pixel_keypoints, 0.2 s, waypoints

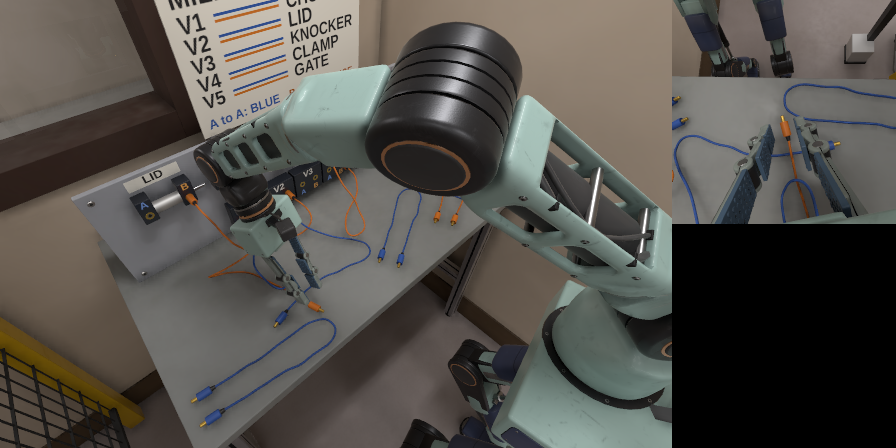R -57 119 641, 38 78 50, -53 63 -56, 30. Camera 1420, -4 -69 -72

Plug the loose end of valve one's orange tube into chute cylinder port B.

R442526511478582511462610510
